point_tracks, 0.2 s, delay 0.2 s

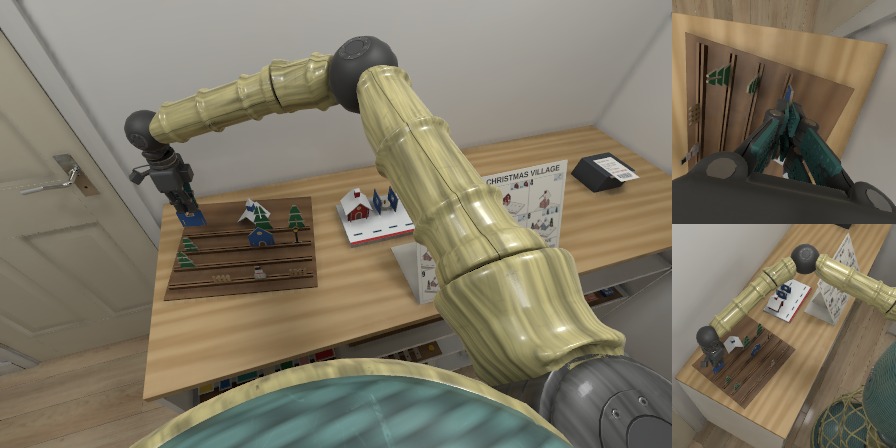R -406 -48 848, 0 66 75, -11 -75 66, 2. Base. Head -24 49. Camera 741, 0 -66 -75
0: (167.9, 170.5, 0.758)
1: (184.7, 208.2, 0.841)
2: (186.4, 202.3, 0.856)
base: (0.000, 0.000, 0.000)
head: (-0.411, 0.847)

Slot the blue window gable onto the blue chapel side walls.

0: (203.4, 158.3, 0.757)
1: (216.8, 196.8, 0.841)
2: (217.6, 191.8, 0.854)
